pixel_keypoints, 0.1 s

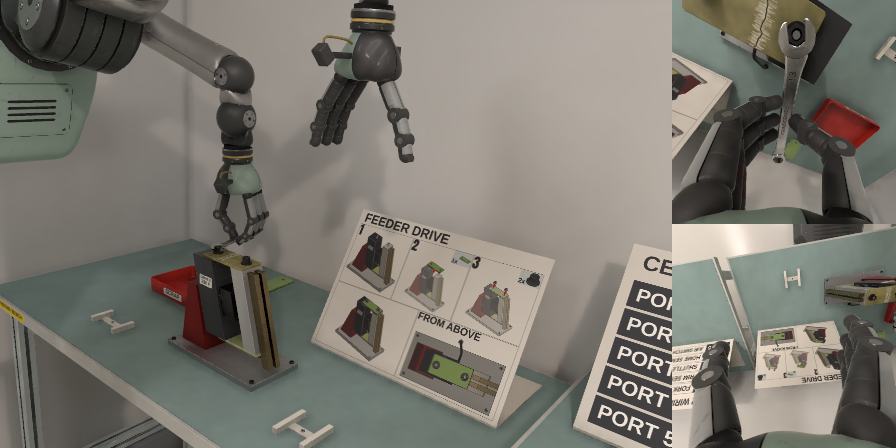R 39 -115 858, -6 96 28, -71 -24 66, 126, tips 0 -75 145, 23 74 147, 0 74 147, -23 74 147. L -195 20 1245, -1 96 26, -95 -9 31, 8, tips 0 14 145, 23 -10 146, 0 -11 146, -23 -13 146. Base. Camera 598, 6 -96 -28

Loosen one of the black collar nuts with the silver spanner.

R533244500568389500490366500 L398425501396512499405513502t500485494i500512495m500508497r500510496 B500500500
